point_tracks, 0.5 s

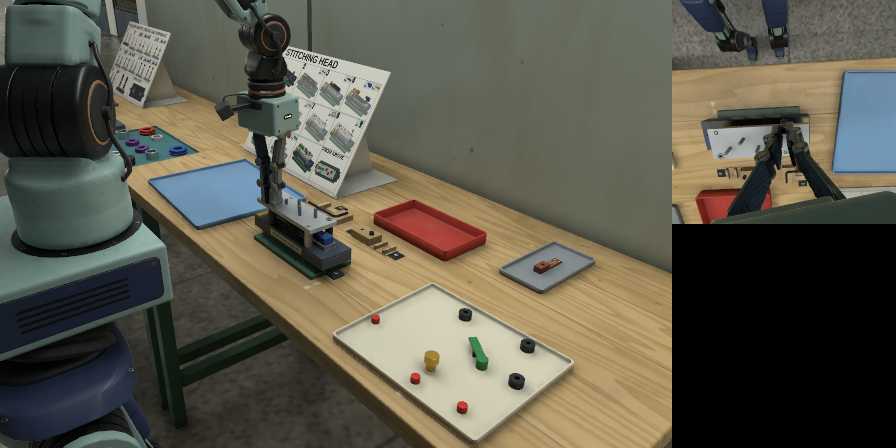R -118 -57 1048, -1 89 45, -77 -29 57, 8. Base. Camera 522, 1 -90 -45
0: (267.7, 128.4, 0.994)
1: (276.1, 193.7, 1.039)
2: (265.2, 189.7, 1.056)
base: (0.000, 0.000, 0.000)

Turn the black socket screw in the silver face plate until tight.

0: (267.8, 128.2, 0.995)
1: (279.0, 194.8, 1.035)
2: (262.4, 188.7, 1.060)
